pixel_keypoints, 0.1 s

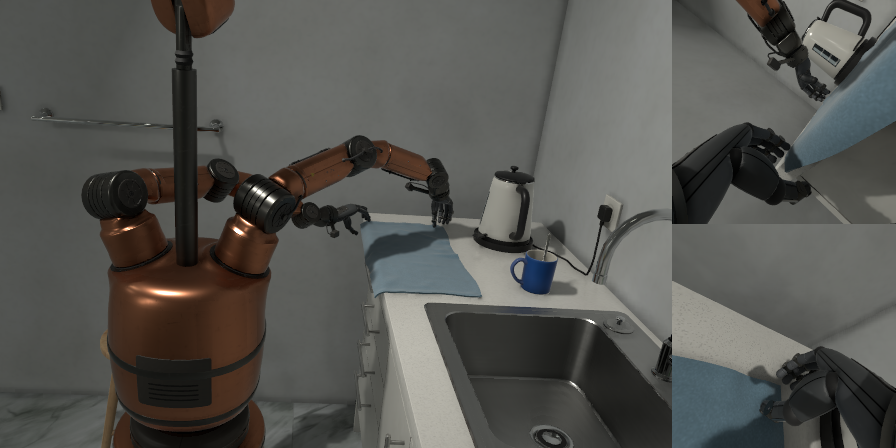R 331 -7 1937, -7 93 36, 57 -25 78, 34, tips 13 16 105, 18 63 105, 4 63 106, -10 63 102. L 82 4 1932, 52 56 64, -64 75 -14, 46, tips 12 -10 105, 18 -69 106, 3 -69 105, -10 -69 102. Camera 1590, 7 -93 -35

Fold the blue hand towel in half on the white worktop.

R605447502595502500604495504t500500500m500500500r500500500 L507468500521511500532491500t500500500i500500500m500500500r500500500
